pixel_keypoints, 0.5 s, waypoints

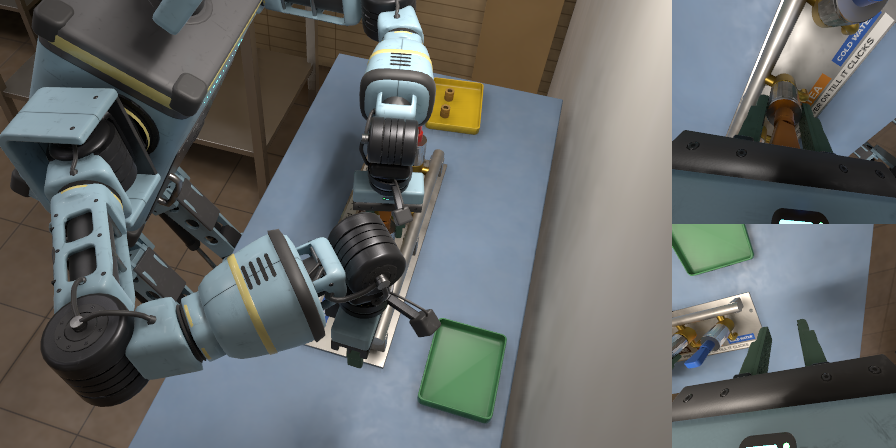R 33 164 916, 0 63 78, -32 73 -60, 33. L 83 9 1168, -1 63 77, -100 -4 3, 38. Base. Camera 1033, 0 -63 -77

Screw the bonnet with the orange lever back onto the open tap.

R526607500 L552434499540492510555521488
